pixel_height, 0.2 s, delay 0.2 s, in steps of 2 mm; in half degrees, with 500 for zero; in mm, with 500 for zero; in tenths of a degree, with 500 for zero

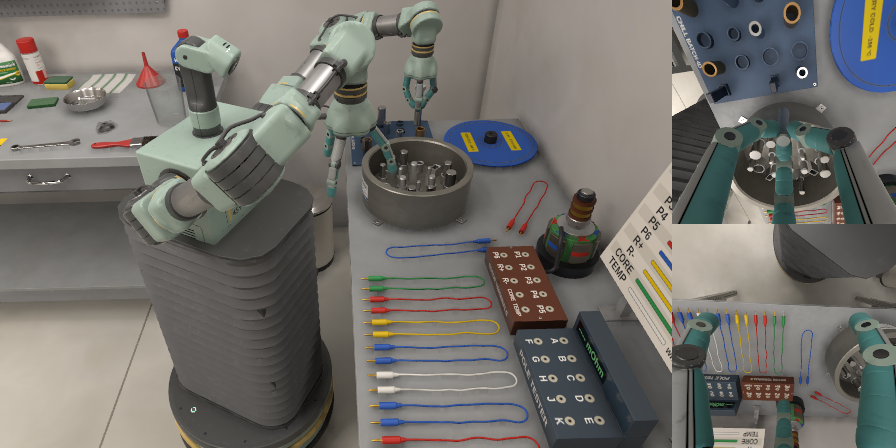R 15 544 853, 0 100 0, 45 0 89, 142, tips 0 -82 147, 71 41 147, -71 41 147. L 219 658 1360, 0 100 1, 94 0 35, 9, tips 0 12 145, 11 -6 145, -11 -6 145. Base. Camera 1707, -2 63 78, 100 2 0

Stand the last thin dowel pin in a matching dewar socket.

R350168581500500500500 L421126512499510500507t500478486i473516479m528516477 B500500500
